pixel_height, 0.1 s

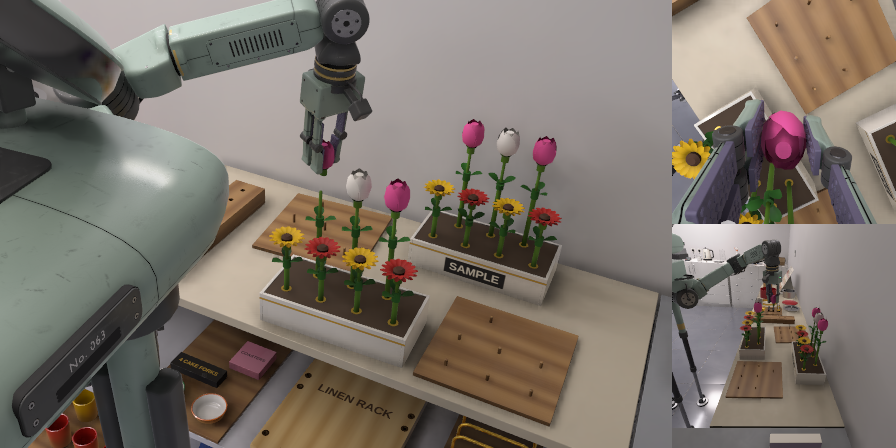R 3 558 1050, -8 99 12, 81 -1 59, 30. Base. Camera 799, 2 55 83, 100 -4 0

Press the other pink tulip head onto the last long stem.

R322149270499500500498
